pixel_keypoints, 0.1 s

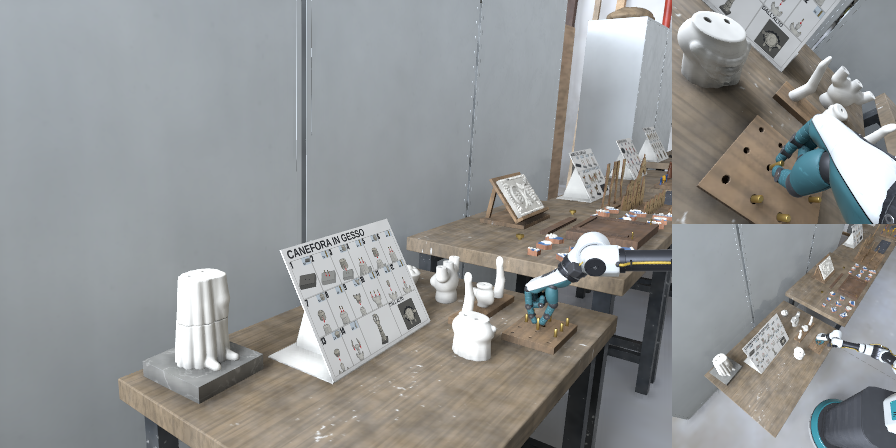R 508 239 1371, -1 97 23, -83 -14 55, 0, tips 15 36 124, 17 54 125, 6 44 65, -10 41 57, -21 40 52. Base. Camera 585, 1 -97 -22

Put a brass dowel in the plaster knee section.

R703556490705626488693623491t501508497i502490496m500500499r500501499l500501499 B500500500
